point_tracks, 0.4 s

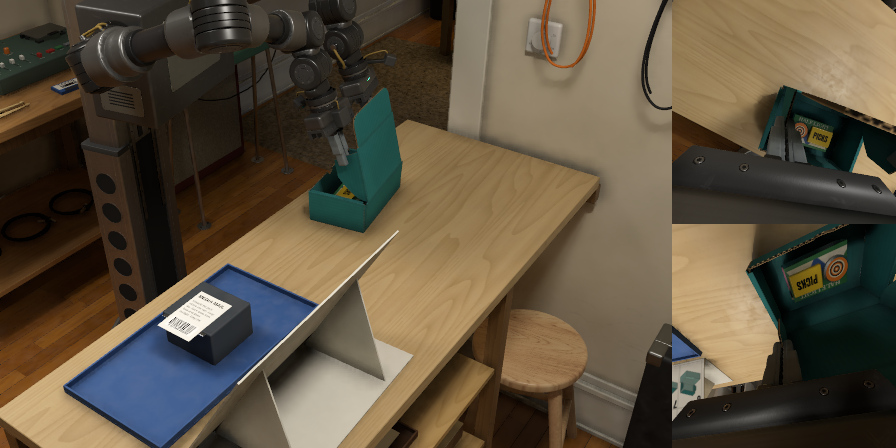R 17 -141 1736, 33 87 38, 55 -50 67, 2. L 89 -234 1874, 35 85 41, -31 51 -80, 2. Base. Camera 1879, -1 -83 -56
0: (324.3, 106.8, 1.690)
1: (340.1, 160.2, 1.728)
2: (345.5, 155.7, 1.743)
10: (355.8, 75.3, 1.826)
11: (371.9, 124.5, 1.866)
12: (374.4, 120.7, 1.883)
base: (0.000, 0.000, 0.000)

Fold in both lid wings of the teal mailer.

0: (308.7, 113.7, 1.715)
1: (333.1, 164.0, 1.741)
2: (338.0, 159.6, 1.754)
10: (341.4, 82.6, 1.851)
11: (365.6, 128.5, 1.879)
12: (367.9, 125.1, 1.895)
